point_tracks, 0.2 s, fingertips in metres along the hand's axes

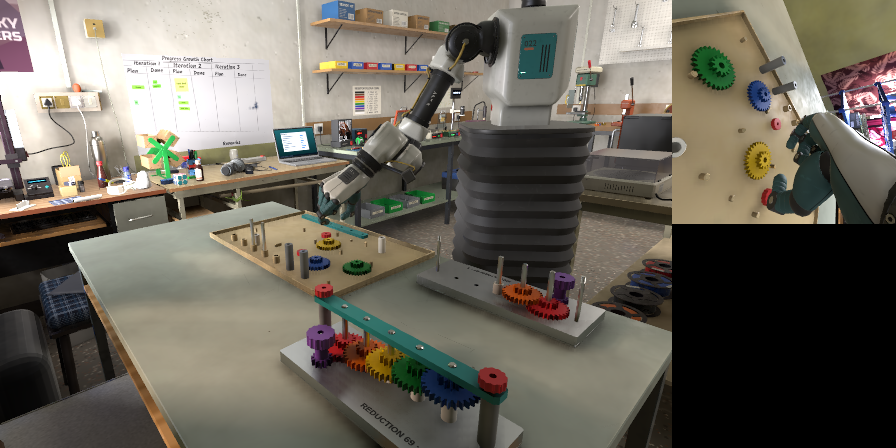R -6 -3 942, -27 78 57, -74 22 -64, 22, tips 16 21 106, 17 73 108, 6 44 75, -9 40 66, -21 39 59. Base. Camera 1160, -3 -95 -30
0: (347.1, 178.7, 0.873)
1: (339.2, 219.7, 0.955)
2: (325.8, 223.6, 0.928)
3 thumb: (0.016, 0.021, 0.106)
4 index: (0.017, 0.073, 0.108)
5 middle: (0.006, 0.044, 0.075)
6 ring: (-0.009, 0.040, 0.066)
7 little: (-0.021, 0.039, 0.059)
base: (0.000, 0.000, 0.000)

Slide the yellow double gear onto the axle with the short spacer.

0: (340.1, 178.1, 0.879)
1: (338.4, 221.7, 0.955)
2: (323.7, 225.3, 0.931)
5 middle: (0.006, 0.044, 0.074)
